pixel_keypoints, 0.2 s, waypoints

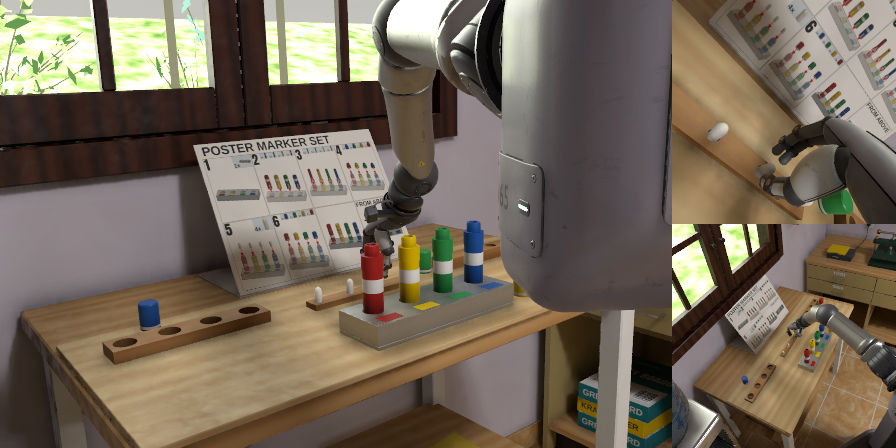R 76 79 1135, 4 98 21, -47 -17 87, 22, tips 13 24 104, 20 58 105, 6 57 105, -9 34 55. Base. Camera 365, -4 -98 -21

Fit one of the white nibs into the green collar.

R540474502549578500536569504t500498500i500500500m500501500r500500500
